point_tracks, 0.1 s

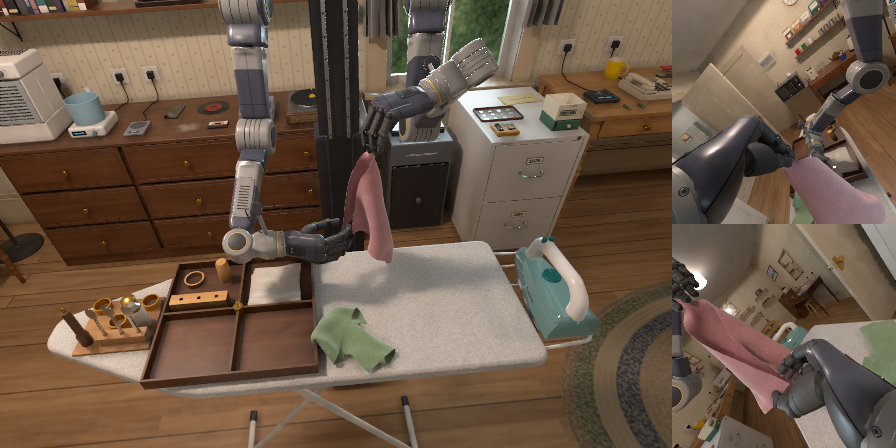R 12 6 938, 74 -40 54, 67 45 -59, 26, tips 15 27 124, 21 67 125, 4 68 125, -13 66 122, -27 68 109. L 74 -161 812, -37 78 51, 90 15 42, 0, tips 13 -44 125, 22 -50 126, 4 -53 126, -13 -47 121, -27 -49 110. Base. Camera 1649, -5 -77 -64
0: (300.0, 247.9, 0.873)
1: (333.7, 221.3, 0.951)
2: (347.1, 230.1, 0.924)
3: (0.015, 0.027, 0.124)
4: (0.021, 0.067, 0.125)
5: (0.004, 0.068, 0.125)
6: (-0.013, 0.066, 0.122)
7: (-0.027, 0.068, 0.109)
10: (398.1, 87.2, 0.751)
11: (375.6, 144.6, 0.816)
12: (367.2, 142.3, 0.808)
13: (0.013, -0.044, 0.125)
14: (0.022, -0.050, 0.126)
15: (0.004, -0.053, 0.126)
16: (-0.013, -0.047, 0.121)
17: (-0.027, -0.049, 0.110)
base: (0.000, 0.000, 0.000)

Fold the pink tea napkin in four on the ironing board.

0: (303.0, 246.1, 0.878)
1: (336.0, 219.6, 0.957)
2: (350.0, 228.7, 0.929)
3: (0.015, 0.026, 0.124)
4: (0.021, 0.069, 0.125)
5: (0.004, 0.069, 0.125)
6: (-0.013, 0.069, 0.122)
7: (-0.027, 0.071, 0.109)
10: (398.0, 87.1, 0.751)
11: (375.5, 144.5, 0.816)
12: (367.1, 142.2, 0.808)
13: (0.017, -0.066, 0.117)
14: (0.020, -0.040, 0.121)
15: (0.004, -0.046, 0.123)
17: (-0.028, -0.050, 0.110)
